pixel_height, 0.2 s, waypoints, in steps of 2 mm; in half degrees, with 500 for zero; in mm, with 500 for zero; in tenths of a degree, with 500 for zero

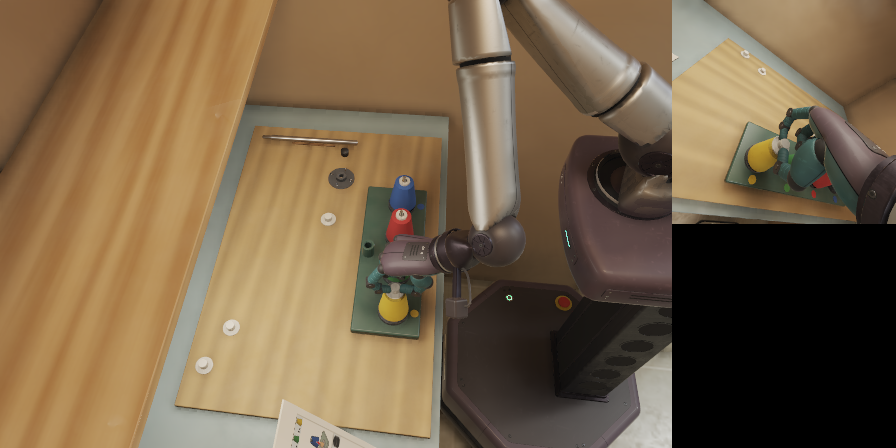R 60 851 426, -8 100 3, -95 -9 31, 3, tips 18 35 105, 26 59 107, 6 45 63, -10 43 56, -22 42 51. Base. Camera 1758, -4 83 55, 100 5 0

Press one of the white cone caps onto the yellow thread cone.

R394288454500499500499t500499500i500501500m500499501r500500500l501499501 B500500500
